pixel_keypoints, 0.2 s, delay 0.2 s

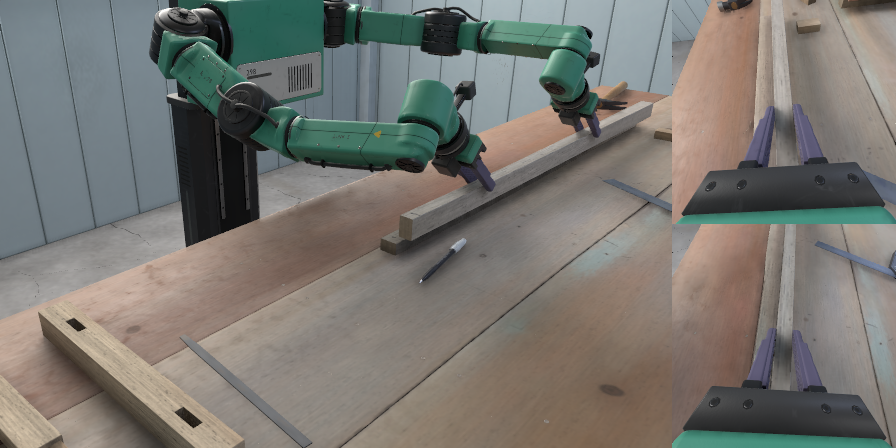R 241 -71 1036, 51 39 77, 72 29 -63, 24. L 539 -201 1323, 53 34 78, 73 29 -62, 26. Camera 439, 1 -91 -42

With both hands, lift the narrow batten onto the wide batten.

R616372494634421492650429498 L737308495754351502745349490
